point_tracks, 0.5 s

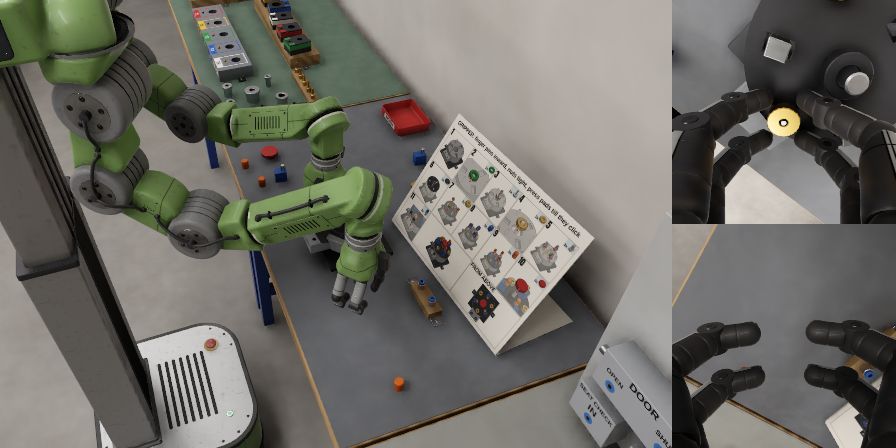R 45 134 1135, 0 72 70, 48 -61 63, 29, tips 18 -23 130, 18 23 131, -18 23 131, -18 -23 130. L -19 -16 1324, 0 72 70, 93 26 -27, 17, tips 18 16 146, 18 -16 146, -18 -17 146, -18 17 147. Base. Camera 1012, -1 -72 -70
0: (360.9, 250.9, 1.051)
1: (353.1, 303.7, 1.120)
2: (365.1, 285.7, 1.150)
3: (0.018, -0.023, 0.130)
4: (0.018, 0.023, 0.131)
5: (-0.018, 0.023, 0.131)
6: (-0.018, -0.023, 0.130)
10: (325.3, 173.2, 1.240)
11: (334.0, 217.7, 1.319)
12: (318.5, 213.5, 1.329)
13: (0.018, 0.016, 0.146)
14: (0.018, -0.016, 0.146)
15: (-0.018, -0.017, 0.146)
16: (-0.018, 0.017, 0.147)
base: (0.000, 0.000, 0.000)

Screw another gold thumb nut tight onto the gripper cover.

0: (360.8, 250.8, 1.051)
1: (353.1, 303.5, 1.120)
2: (365.0, 285.6, 1.150)
3: (0.018, -0.023, 0.131)
5: (-0.018, 0.023, 0.130)
6: (-0.018, -0.022, 0.131)
10: (326.0, 173.3, 1.240)
11: (333.3, 211.8, 1.333)
12: (319.8, 219.2, 1.316)
13: (0.018, 0.017, 0.147)
15: (-0.018, -0.017, 0.147)
